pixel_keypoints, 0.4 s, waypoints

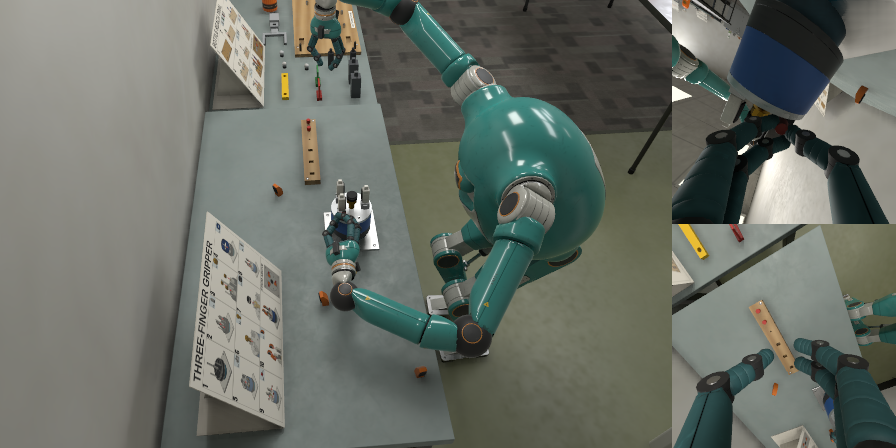R -29 -485 1530, 1 64 77, 94 25 -22, 22, tips 0 -20 146, 12 19 147, -12 19 147. L 11 -14 1356, -4 -79 61, -89 31 34, 0, tips 0 9 145, 12 -13 147, -12 0 143. Base. Camera 1153, 0 -64 -77

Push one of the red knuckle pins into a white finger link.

R489202500t500500499i500500499m500500500 L506546500500492500507489500t500501500i500499500m500499500 B500500500
